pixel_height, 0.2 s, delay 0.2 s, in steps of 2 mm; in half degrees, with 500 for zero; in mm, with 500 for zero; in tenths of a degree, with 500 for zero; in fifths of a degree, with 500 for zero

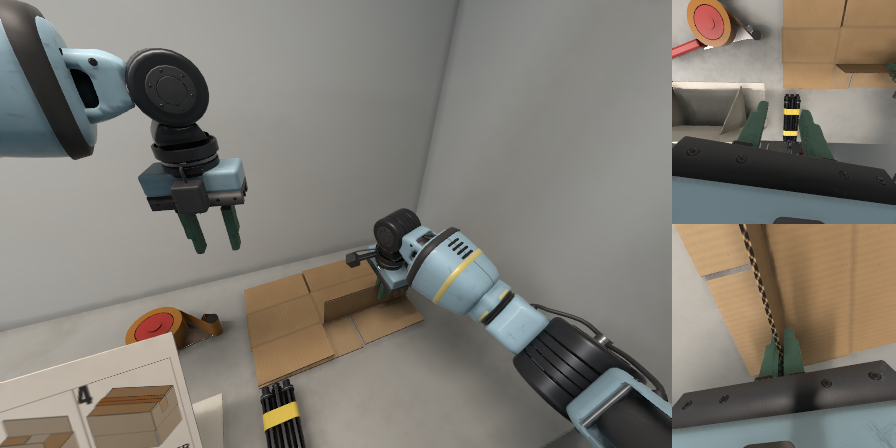R 112 505 436, -4 99 9, -38 -10 92, 3. L -178 243 308, 0 100 0, 99 0 16, 40. Base. Head 0 34. Camera 1364, 0 56 83, 100 0 0

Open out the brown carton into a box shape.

R382288439499500499497 L217241561 B500500500 E500500
